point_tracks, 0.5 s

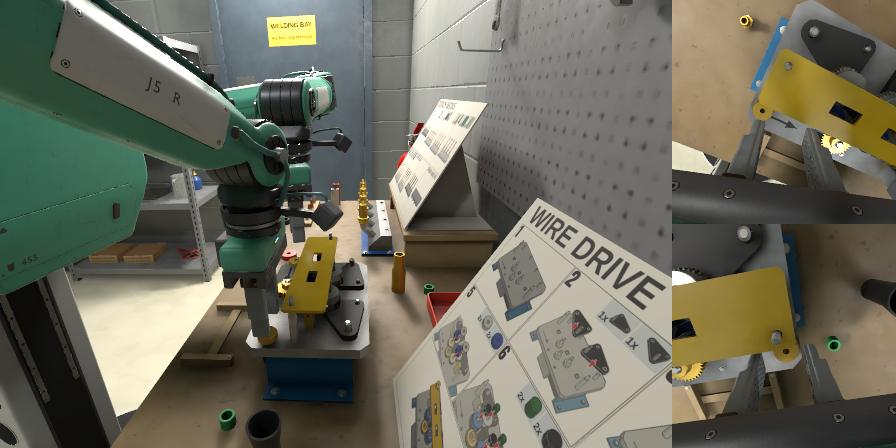R -91 119 447, 3 94 35, -7 35 -93, 37. L -67 11 600, 4 94 35, 21 34 -92, 37. Base. Camera 379, -4 -93 -36
0: (254.0, 228.4, 0.404)
1: (270.4, 301.8, 0.473)
2: (258.7, 328.6, 0.420)
10: (290.5, 160.5, 0.558)
11: (298.1, 235.3, 0.574)
12: (294.6, 223.8, 0.626)
base: (0.000, 0.000, 0.000)

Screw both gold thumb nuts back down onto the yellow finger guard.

0: (253.4, 231.8, 0.405)
1: (270.0, 304.5, 0.474)
2: (258.4, 331.7, 0.421)
10: (288.6, 183.0, 0.596)
11: (291.0, 252.7, 0.613)
12: (296.5, 239.8, 0.666)
